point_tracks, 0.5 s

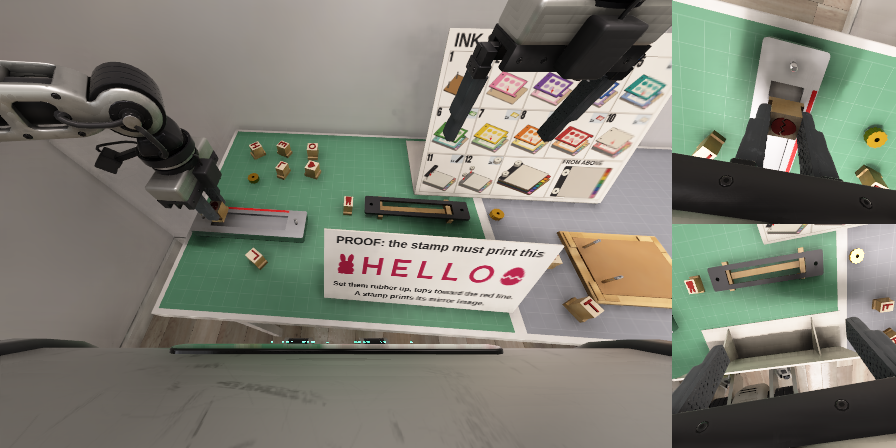R 202 -117 274, 0 52 86, 100 0 0, 110. L -235 -32 434, 0 51 86, 7 -86 51, 25. Base. Head 0 59. Camera 419, 0 -52 -86
0: (600.4, -11.1, 0.171)
1: (447.4, 127.4, 0.274)
2: (553.8, 127.6, 0.274)
10: (176.1, 159.4, 0.331)
11: (217.6, 197.1, 0.445)
12: (209.5, 216.2, 0.422)
base: (0.000, 0.000, 0.000)
head: (0.001, 1.029)

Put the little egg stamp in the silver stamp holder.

0: (600.3, -11.0, 0.171)
1: (447.4, 127.4, 0.274)
2: (553.8, 127.6, 0.274)
10: (174.1, 164.9, 0.341)
11: (214.9, 201.3, 0.454)
12: (207.5, 218.2, 0.433)
